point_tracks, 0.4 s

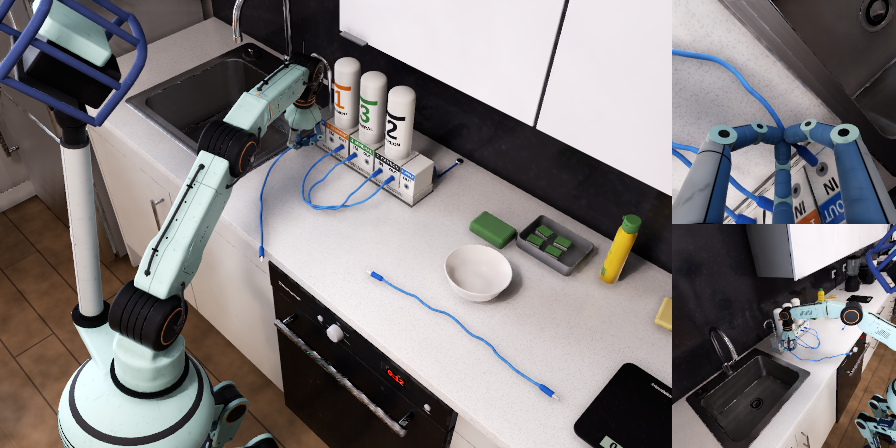R -93 -218 1805, -7 63 77, 54 -63 56, 2, tips 0 -10 134, 10 3 134, -7 2 133. Base. Camera 2080, 0 -71 -71
0: (302.1, 109.8, 1.712)
1: (298.5, 145.6, 1.798)
2: (303.1, 140.9, 1.811)
3: (0.000, -0.010, 0.134)
4: (0.010, 0.003, 0.134)
5: (-0.007, 0.002, 0.133)
base: (0.000, 0.000, 0.000)

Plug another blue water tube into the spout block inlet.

0: (303.1, 110.0, 1.711)
1: (298.6, 145.1, 1.799)
2: (302.8, 141.1, 1.810)
3: (0.000, 0.002, 0.125)
4: (-0.007, -0.004, 0.121)
5: (0.008, -0.005, 0.121)
